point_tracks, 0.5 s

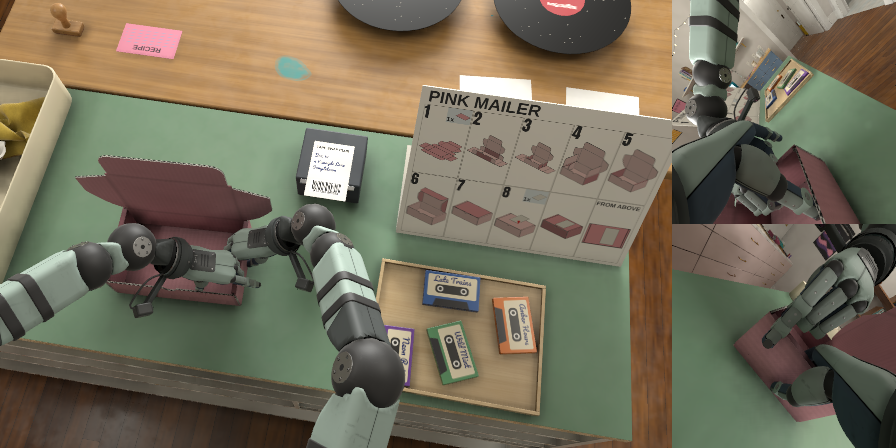R -158 71 1138, -15 38 91, -99 -10 -12, 5, tips 13 39 103, 18 57 105, 3 57 104, -11 56 101. L -185 106 1071, 12 38 92, -99 7 10, 61, tips 13 11 103, 13 -89 104, 5 -37 62, -8 -33 56. Base. Camera 1100, 1 -38 -92
0: (249.6, 238.7, 1.028)
1: (255.2, 262.6, 1.139)
2: (241.2, 261.3, 1.136)
3: (0.013, 0.039, 0.103)
4: (0.018, 0.057, 0.105)
5: (0.003, 0.057, 0.104)
6: (-0.011, 0.056, 0.101)
10: (205.7, 262.3, 0.960)
11: (204.1, 286.1, 1.074)
12: (250.2, 283.4, 1.067)
13: (0.013, 0.011, 0.103)
14: (0.013, -0.089, 0.104)
15: (0.005, -0.037, 0.062)
16: (-0.008, -0.033, 0.056)
base: (0.000, 0.000, 0.000)

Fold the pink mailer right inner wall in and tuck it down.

0: (250.0, 238.8, 1.028)
1: (253.8, 262.5, 1.139)
2: (242.8, 261.4, 1.137)
3: (0.013, 0.050, 0.099)
4: (0.017, 0.051, 0.103)
5: (0.003, 0.056, 0.103)
6: (-0.010, 0.054, 0.101)
10: (202.3, 263.7, 0.966)
11: (201.2, 286.7, 1.081)
12: (246.8, 286.0, 1.071)
13: (0.013, 0.010, 0.104)
15: (0.005, -0.037, 0.063)
